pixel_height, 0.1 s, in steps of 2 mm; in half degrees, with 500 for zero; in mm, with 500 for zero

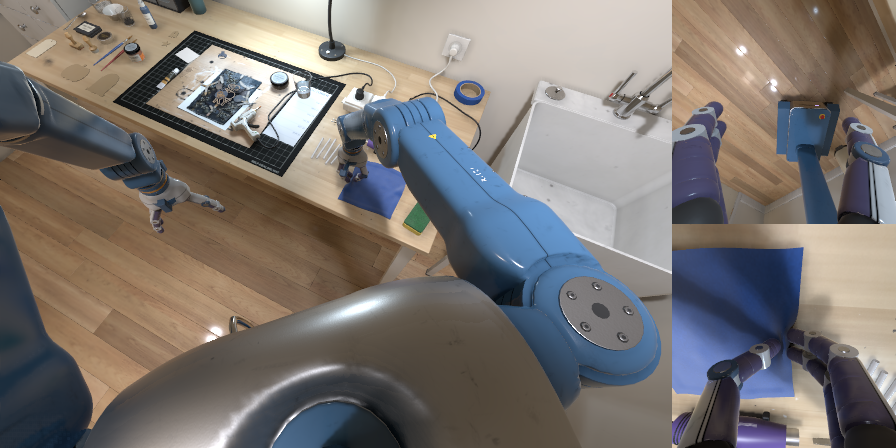R 60 807 544, 5 100 -1, -93 5 36, 6, tips 0 -12 145, 12 11 147, -12 10 147. L -360 634 310, 0 100 0, 95 0 31, 126, tips 0 75 145, 12 -74 147, -12 -74 147. Camera 1584, 1 91 42, 100 -1 0

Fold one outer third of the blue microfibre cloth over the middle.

R352178386499500500494t500502500i500495500m500494500 L189215475
